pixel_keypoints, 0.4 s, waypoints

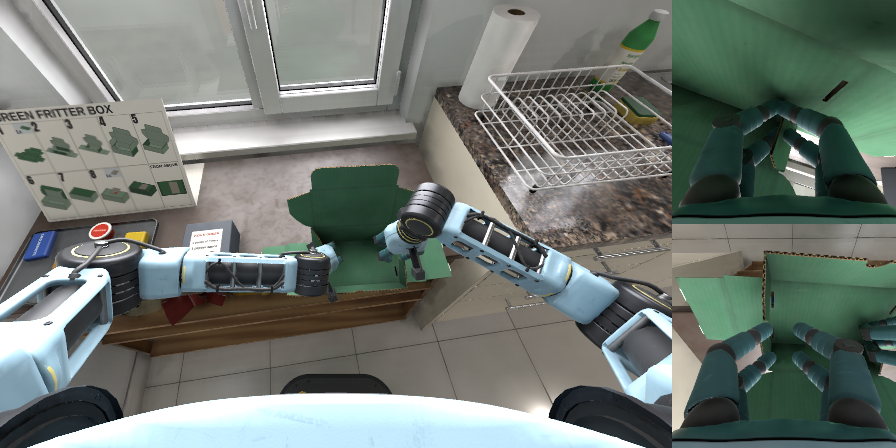R 138 62 632, -3 38 93, -99 12 -8, 20, tips 18 -19 132, 19 17 131, -19 18 131, -19 -17 131. L -33 85 710, 5 -3 100, -92 39 6, 0, tips 17 0 128, 19 -9 130, -19 -7 132, -19 6 129. Base. Head 0 56. Camera 1399, 0 -56 -83

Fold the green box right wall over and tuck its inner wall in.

R639556493620554507600557506t500499500i500503500m500503500r500497500 L482564522483554518490550519t501483490i500534478m500534475r500470480 B500500500
